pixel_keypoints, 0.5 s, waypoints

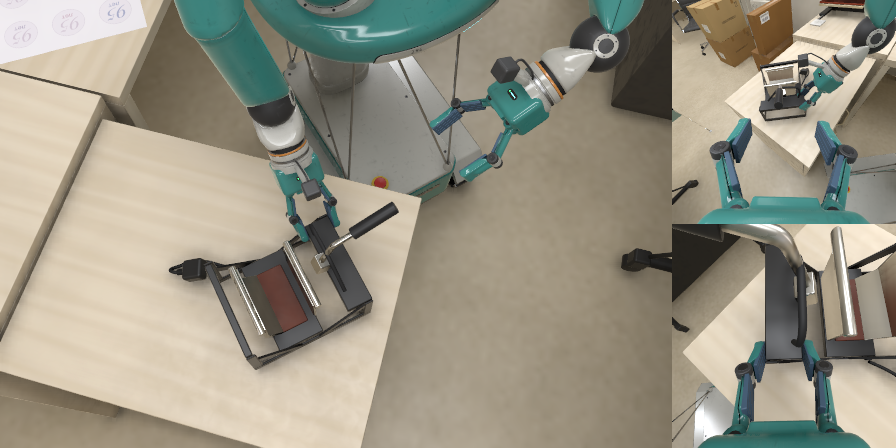R -31 1 1064, 28 78 55, -89 43 -15, 45. L 164 -105 897, -77 56 32, -37 -79 48, 79. Camera 1079, 0 -35 -94

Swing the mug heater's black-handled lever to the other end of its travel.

R434475475468560471435574475 L688311495597344501634434492
